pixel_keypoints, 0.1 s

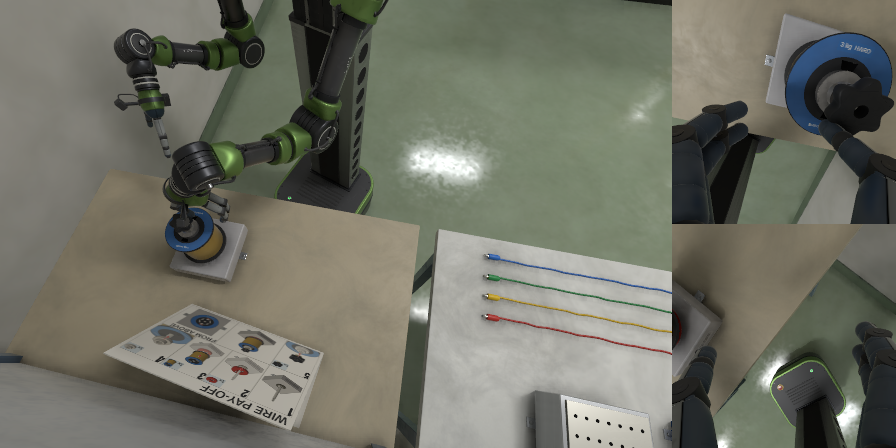R -524 -260 956, -21 61 76, -52 -73 44, 126, tips 0 -75 146, 12 74 147, -12 74 147. L -332 -26 821, 1 39 92, -100 -4 2, 67, tips 0 42 145, 12 -42 146, -12 -42 146. Base. Camera 1836, -1 -39 -92

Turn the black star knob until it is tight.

R316316499332393500318348500t500500500i500500500m500500500 L346472481353503484383504484t500498501i500500500m500499500 B500500501
